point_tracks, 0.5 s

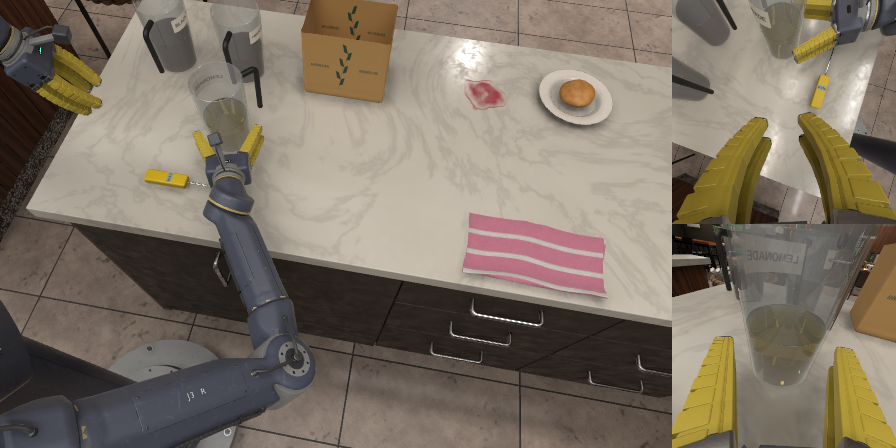R -252 -211 1082, -15 -75 65, 99 -13 8, 109. L -499 -262 940, 44 30 85, 23 87 -43, 37. Camera 922, 2 -45 -89
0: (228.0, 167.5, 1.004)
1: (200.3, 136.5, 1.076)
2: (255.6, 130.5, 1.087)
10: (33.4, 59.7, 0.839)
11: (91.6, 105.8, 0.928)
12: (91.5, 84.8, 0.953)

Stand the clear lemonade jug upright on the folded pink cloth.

0: (227.0, 156.7, 1.016)
1: (199.8, 126.8, 1.089)
2: (254.5, 121.0, 1.099)
10: (33.3, 59.7, 0.839)
11: (91.6, 105.5, 0.928)
12: (91.5, 85.0, 0.952)
